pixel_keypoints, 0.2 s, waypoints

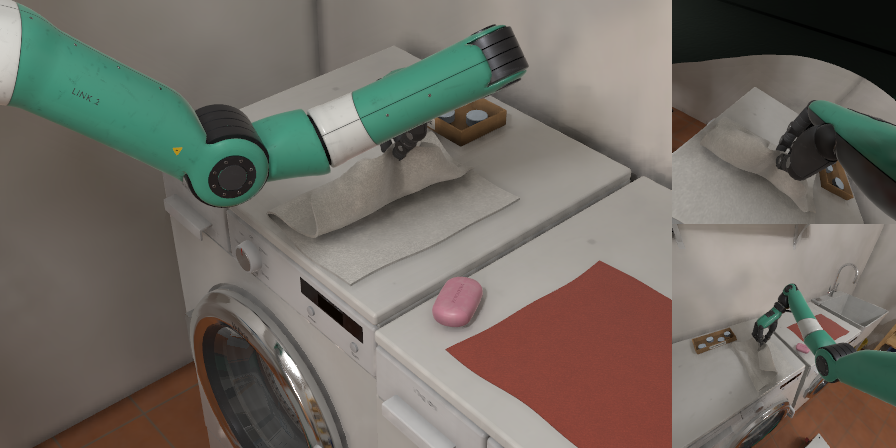R 92 -118 1543, -8 69 72, -59 -61 52, 0, tips 23 50 152, 30 70 155, 6 66 154. Camera 962, -4 -80 -60

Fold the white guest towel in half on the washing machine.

R556253505550354504542343504t502526489i499479492m501493497
